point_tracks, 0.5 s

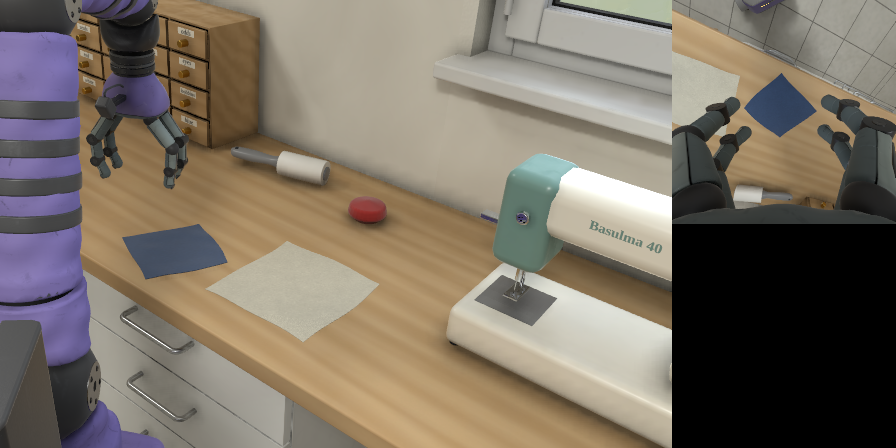R -290 -81 1046, -7 87 48, -97 -17 16, 84, tips 18 -53 147, 18 47 147, -18 47 147, -18 -47 147. Camera 645, 7 -87 -49
0: (133.8, 90.2, 0.988)
1: (172.3, 173.6, 1.038)
2: (107.0, 162.8, 1.054)
3: (0.018, -0.053, 0.147)
4: (0.018, 0.047, 0.147)
5: (-0.018, 0.047, 0.147)
6: (-0.018, -0.047, 0.147)

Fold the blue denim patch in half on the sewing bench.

0: (149.1, 111.2, 1.033)
1: (171.0, 191.5, 1.076)
2: (137.1, 177.6, 1.108)
3: (0.018, -0.037, 0.147)
4: (0.018, 0.032, 0.147)
5: (-0.018, 0.032, 0.147)
6: (-0.018, -0.032, 0.147)
